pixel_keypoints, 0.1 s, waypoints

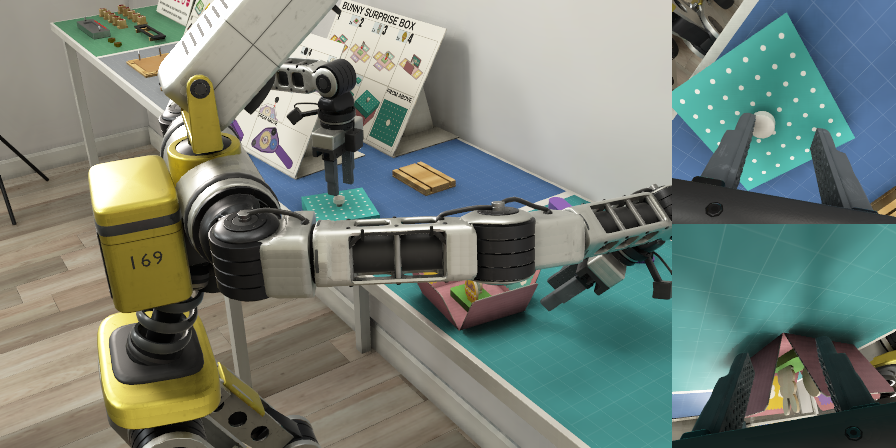R 329 101 1196, -58 56 59, -38 45 -80, 51. L 9 -79 1527, 5 88 47, 52 -43 74, 46. Base. Camera 713, -5 -88 -47

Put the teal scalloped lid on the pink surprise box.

R778534500 L500368496510446494495464497 B500500500
